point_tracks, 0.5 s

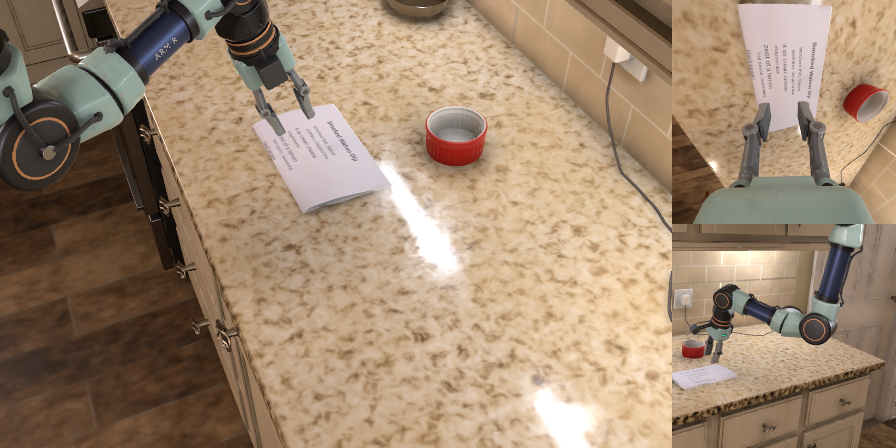R -63 -153 1111, 30 58 75, 87 -50 4, 36. Base. Camera 771, -4 -70 -71
0: (257.3, 49.6, 1.020)
1: (272.5, 123.5, 1.110)
2: (306.9, 104.0, 1.112)
base: (0.000, 0.000, 0.000)

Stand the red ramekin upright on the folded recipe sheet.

0: (350.5, 43.3, 1.018)
1: (352.8, 119.7, 1.105)
2: (386.2, 100.2, 1.113)
